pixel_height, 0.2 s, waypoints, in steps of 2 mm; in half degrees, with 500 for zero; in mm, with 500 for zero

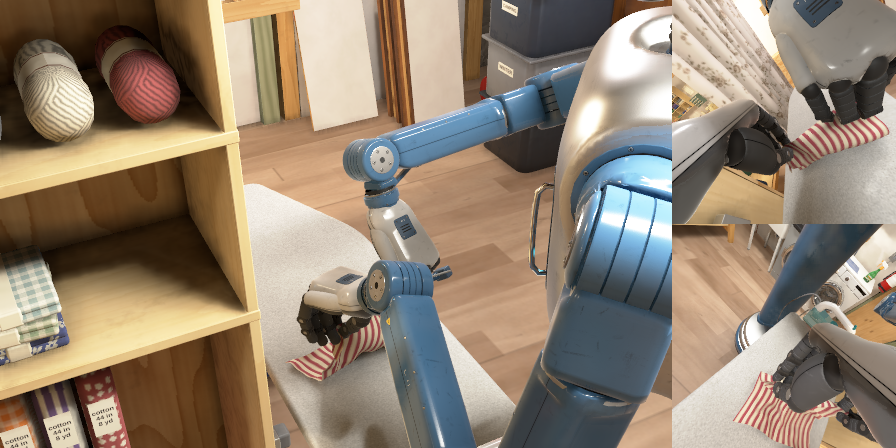R 86 1005 1317, -14 97 18, 60 22 -77, 0, tips 21 51 175, 30 68 177, 6 66 176, -18 70 173, -39 73 155. L -34 1003 1192, -13 98 17, 63 21 -75, 0, tips 26 -70 173, 30 -91 177, 6 -69 178, -18 -77 173, -39 -80 155. Camera 2028, -3 54 84, 100 5 0

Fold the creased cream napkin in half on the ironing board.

R399278523500500499500t502509497i499492497m500499499r500500500 L331318523500502499500t496492497i500504499m500504498r500499500l500500500
